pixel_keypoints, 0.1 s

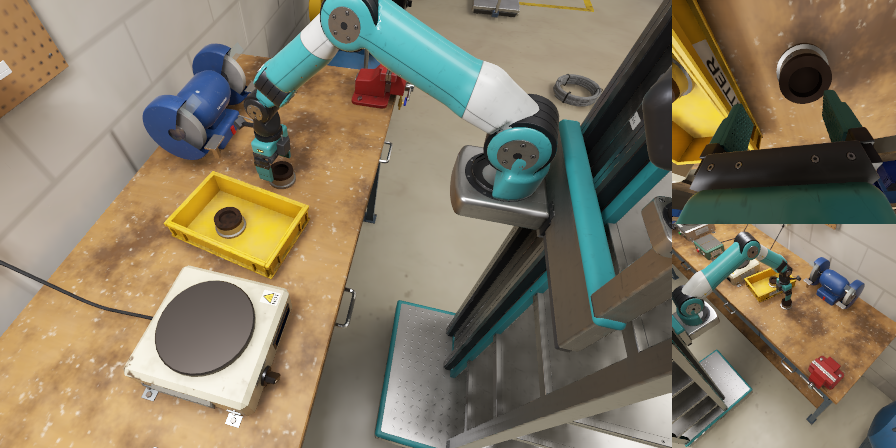R -165 -162 962, 1 60 80, 39 -74 54, 87. Camera 1644, -1 -60 -80

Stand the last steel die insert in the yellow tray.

R434351530430424526452385527
